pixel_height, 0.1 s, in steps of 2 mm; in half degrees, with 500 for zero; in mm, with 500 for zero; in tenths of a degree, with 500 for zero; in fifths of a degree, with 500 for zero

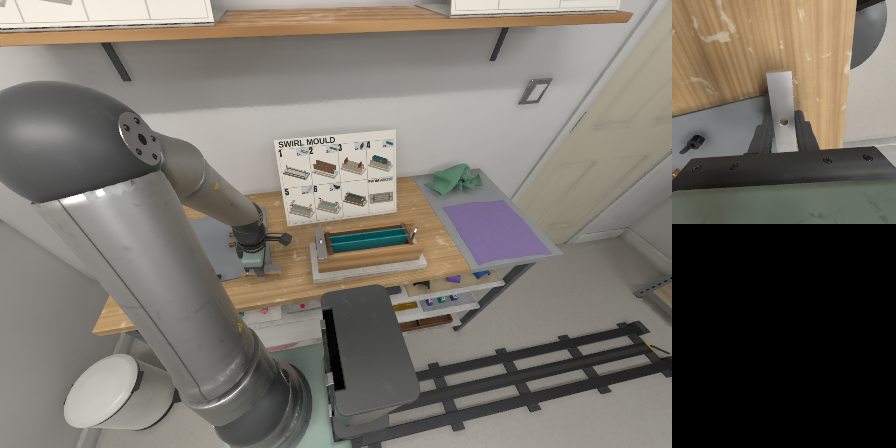R -225 623 382, -7 100 -1, 11 0 -99, 25. Base. Head -100 48. Camera 1526, 0 74 67, 100 0 0

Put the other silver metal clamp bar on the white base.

R260267453500501500476 E500500
